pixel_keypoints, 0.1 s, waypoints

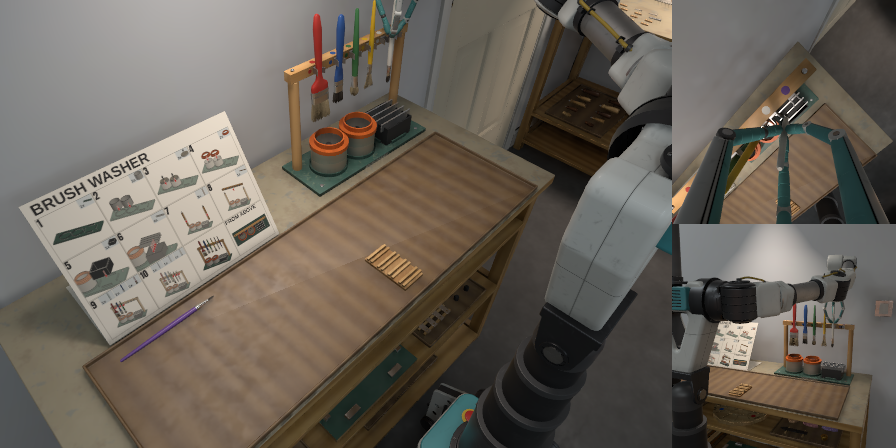R 138 -470 1214, -6 66 75, 85 43 -31, 5, tips 0 -9 198, 8 4 199, -8 5 199. Base. Camera 851, 2 -70 -72

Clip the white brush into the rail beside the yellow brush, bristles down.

R559139505548207504555211506t500506498i489496496m512493495 B500500500
